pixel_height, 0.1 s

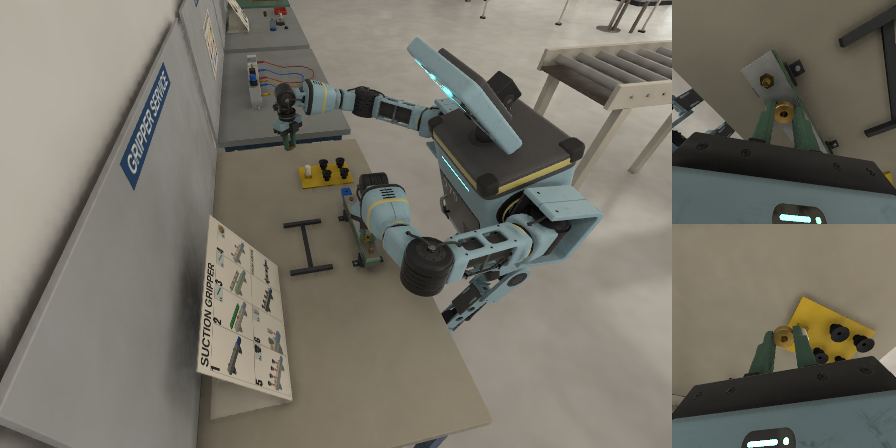R -181 731 1187, 0 100 -1, 65 0 76, 25. L 109 780 727, 0 100 0, -86 0 51, 25. Base. Camera 877, 1 70 71, 100 -1 0

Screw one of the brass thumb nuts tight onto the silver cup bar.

R289145145500500500475 L367236098500560500475 B500500500
